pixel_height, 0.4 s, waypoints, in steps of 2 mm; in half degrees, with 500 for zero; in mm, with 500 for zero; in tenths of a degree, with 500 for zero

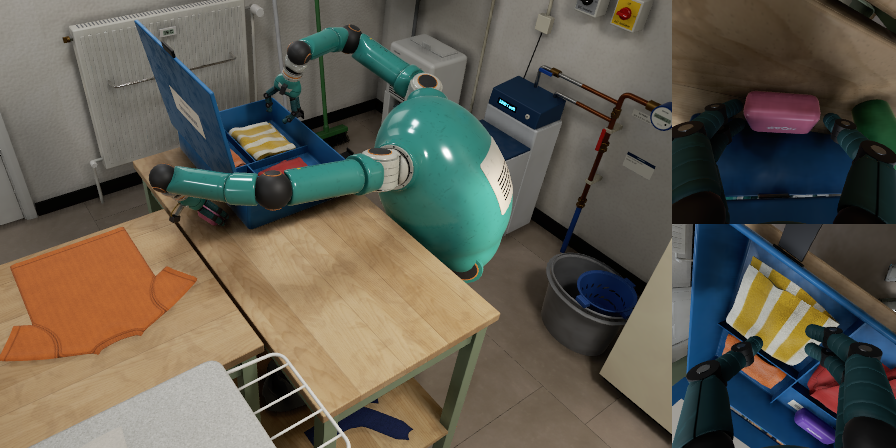R -147 993 1738, -29 95 11, 89 31 -35, 47, tips 0 -33 146, 12 31 147, -12 31 147. L -318 1099 1346, 35 82 45, -79 0 61, 89, tips 0 54 145, 12 -53 147, -12 -53 147. Base. Camera 1925, 3 64 77, 100 -4 0

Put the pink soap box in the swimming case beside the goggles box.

R278112466500500500501t500500500m500500500 L209211413500500500492t500496500i500504500m500504500 B500500500
